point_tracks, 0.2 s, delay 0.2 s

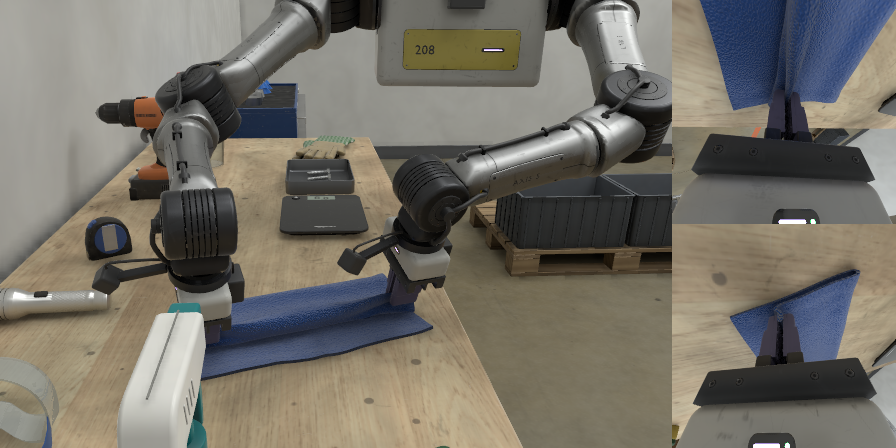R -165 132 719, -13 77 63, -33 -63 70, 4. L 93 95 819, -13 77 63, -33 -63 70, 4. Base. Camera 416, 0 -94 -35
0: (198.9, 259.2, 0.644)
1: (202.7, 337.8, 0.711)
2: (199.3, 322.8, 0.728)
10: (419.7, 225.3, 0.744)
11: (397.6, 284.8, 0.828)
12: (404.8, 297.2, 0.811)
base: (0.000, 0.000, 0.000)

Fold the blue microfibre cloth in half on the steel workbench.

0: (200.0, 265.6, 0.646)
1: (203.1, 342.0, 0.715)
2: (200.3, 329.6, 0.729)
10: (419.5, 231.6, 0.746)
11: (398.1, 291.3, 0.829)
12: (403.9, 301.5, 0.815)
